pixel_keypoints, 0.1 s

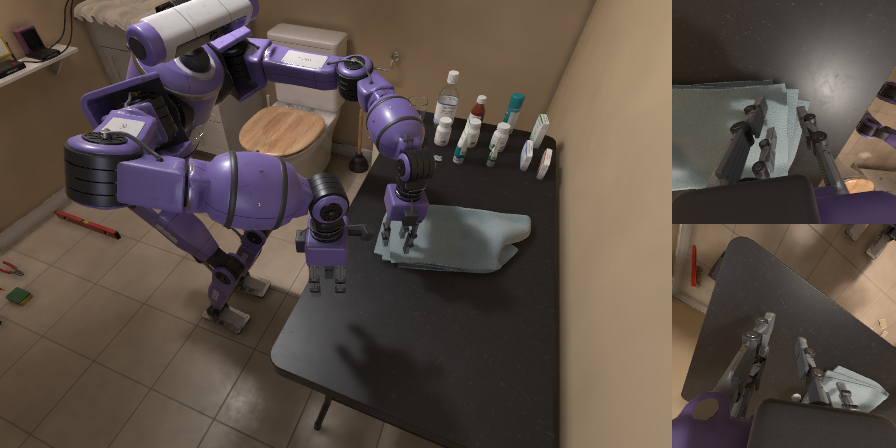R -16 126 837, 0 69 72, 4 -72 69, 38. L 161 40 1020, -7 69 72, -99 1 -11, 40. Camera 833, 0 -69 -72

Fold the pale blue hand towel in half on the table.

R491530500491599500492567500 L568481511548527512570528508
